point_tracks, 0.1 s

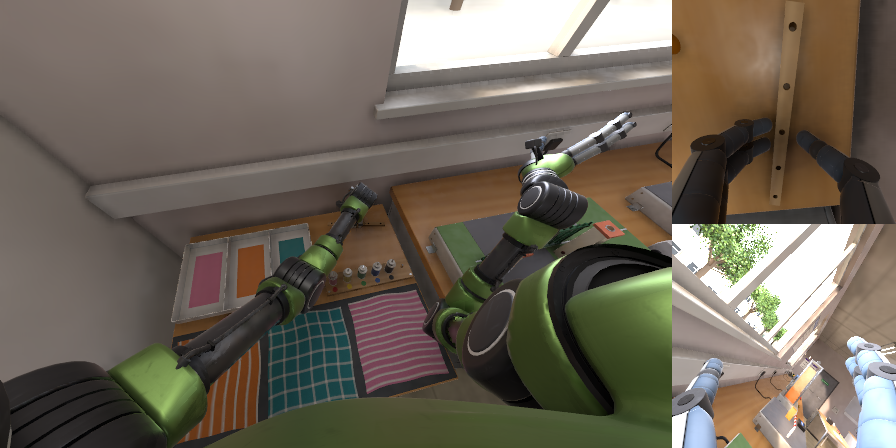R 550 -205 512, 69 -72 6, 22 13 -97, 126, tips 0 -75 146, 12 74 147, -12 74 147. L 85 -15 940, 0 57 82, 0 -82 57, 25, tips 0 22 146, 12 -21 147, -12 -21 147. Base. Head -10 55. Camera 791, 0 -57 -82
0: (542.2, 170.2, 0.505)
1: (540.4, 140.5, 0.582)
2: (622.3, 123.5, 0.441)
3: (0.000, -0.075, 0.146)
4: (0.012, 0.074, 0.147)
5: (-0.012, 0.074, 0.147)
10: (357.6, 200.7, 0.841)
11: (354.9, 215.0, 0.953)
12: (355.4, 223.8, 0.927)
13: (0.000, 0.022, 0.146)
14: (0.012, -0.021, 0.147)
15: (-0.012, -0.021, 0.147)
base: (0.000, 0.000, 0.000)
head: (-0.174, 0.961)

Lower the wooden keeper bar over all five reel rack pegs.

0: (542.2, 170.2, 0.505)
1: (540.5, 140.5, 0.582)
2: (622.3, 123.6, 0.441)
10: (358.1, 201.6, 0.842)
11: (355.4, 215.7, 0.953)
12: (355.9, 224.6, 0.927)
13: (0.000, 0.023, 0.146)
